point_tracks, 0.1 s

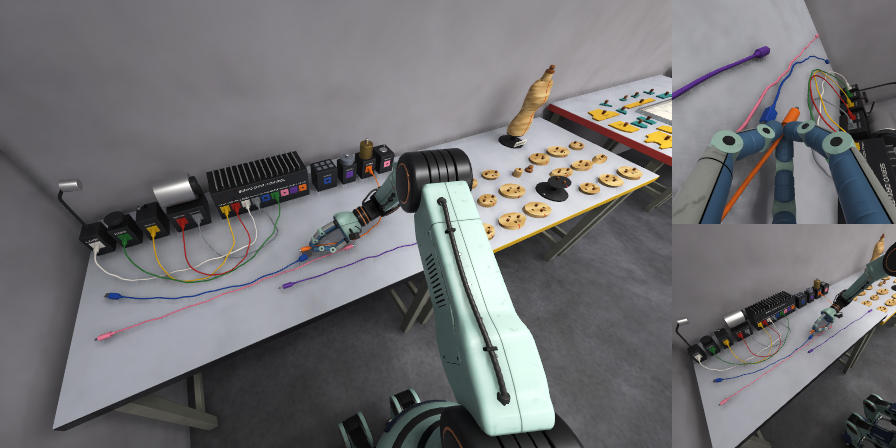R -64 63 795, -85 52 3, -52 -85 13, 3, tips 0 -10 148, 7 4 147, -9 6 148. Base. Camera 681, 0 -67 -75
0: (347.7, 223.1, 0.792)
1: (316.0, 247.0, 0.794)
2: (312.2, 240.6, 0.797)
3: (0.000, -0.010, 0.148)
4: (0.007, 0.004, 0.147)
5: (-0.009, 0.006, 0.148)
base: (0.000, 0.000, 0.000)

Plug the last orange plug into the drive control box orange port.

0: (347.8, 222.4, 0.791)
1: (315.7, 245.8, 0.793)
2: (312.4, 240.1, 0.795)
3: (0.000, -0.008, 0.147)
5: (-0.007, 0.004, 0.147)
